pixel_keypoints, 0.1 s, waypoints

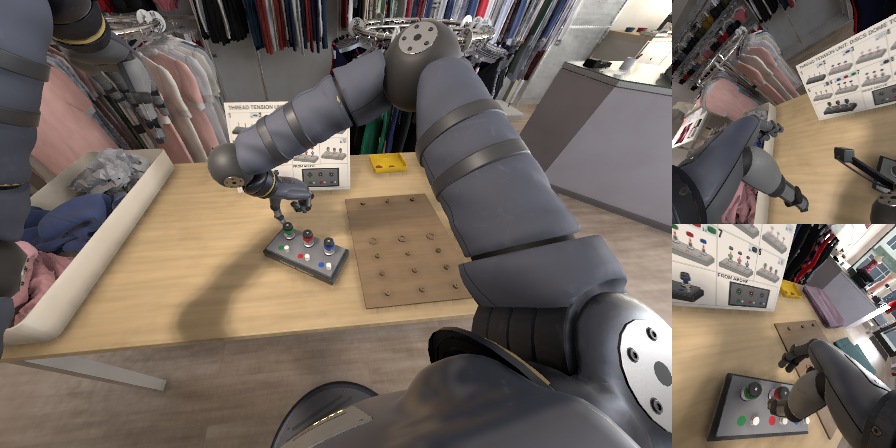R -111 -28 578, 0 67 74, 72 -51 47, 48, tips 15 15 125, 24 78 126, 7 79 126, -10 40 66, -21 39 60. L -305 -177 387, 0 67 74, 47 65 -59, 96, tips 15 12 123, 21 -106 124, 4 -106 125, -13 -107 122, -28 -104 102. Base. Camera 545, 0 -67 -74

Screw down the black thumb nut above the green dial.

R449423496447491498466473495t500500500i500501500m500499500r500500500l500500500 L271209499 B501500500
